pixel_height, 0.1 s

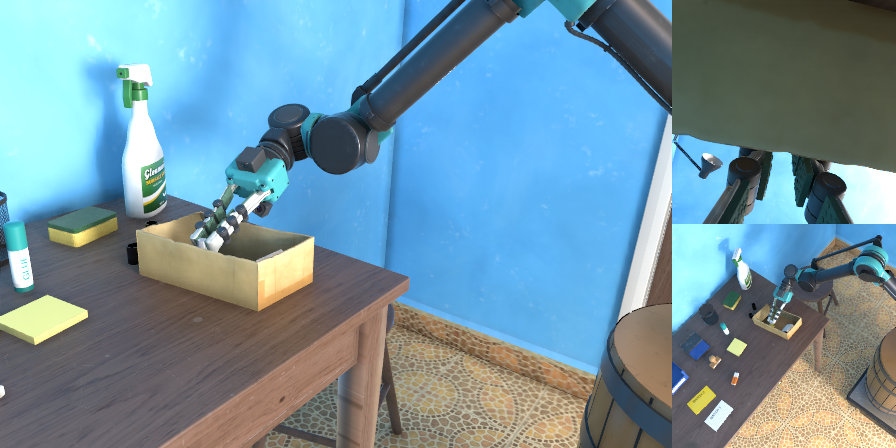R -166 335 780, -40 42 -81, 90 0 -45, 13. Camera 402, 1 37 93, 100 -4 0

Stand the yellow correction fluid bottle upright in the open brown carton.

R208237065500500500527
